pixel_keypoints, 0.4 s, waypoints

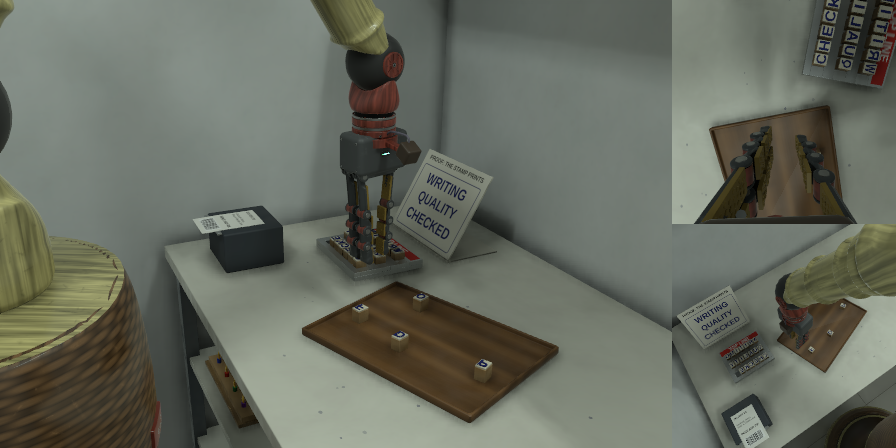R 55 31 1059, 1 93 37, 80 -23 55, 28. Base. Camera 531, 0 -93 -37

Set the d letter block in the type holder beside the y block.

R565488395551615395574599402 B500500500
